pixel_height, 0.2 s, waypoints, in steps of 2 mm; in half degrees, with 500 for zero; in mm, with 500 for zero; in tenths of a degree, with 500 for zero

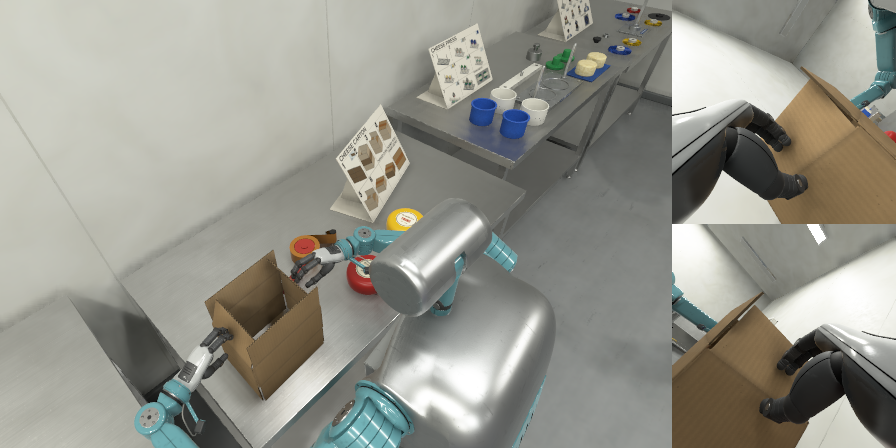R -131 956 754, -71 54 -46, -45 -84 -29, 44, tips 15 17 124, 20 74 125, 4 77 125. L -314 956 550, 40 54 74, -26 84 -47, 44, tips 15 -17 124, 20 -74 124, 4 -77 125. Base. Camera 1946, -3 70 72, 100 4 0

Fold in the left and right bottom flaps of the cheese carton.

R299284494501500499502t500500500i502503500 L230342494499501500502t500500500i500497501 B500500500
